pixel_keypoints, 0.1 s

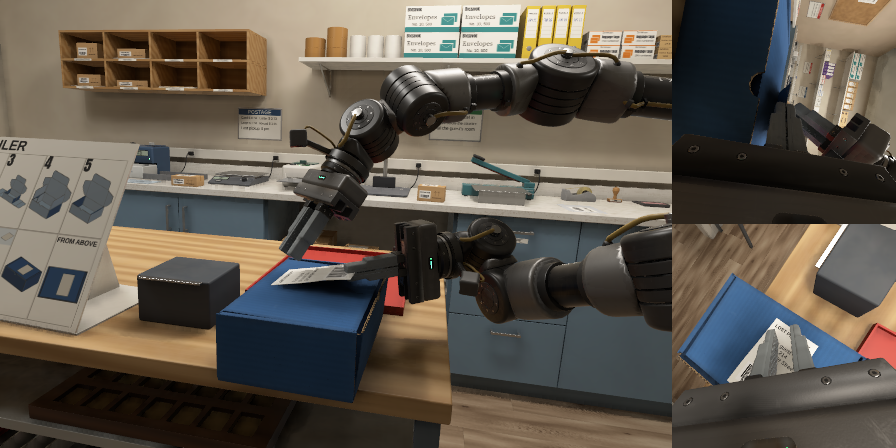R -61 35 646, -54 83 -16, -53 -19 83, 17. L 25 66 634, -96 14 -24, -10 -98 -17, 0. Base. Camera 298, 4 -98 -20

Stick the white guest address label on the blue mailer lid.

R501438500464545494450534507 L594554501516562500517587502 B500500500
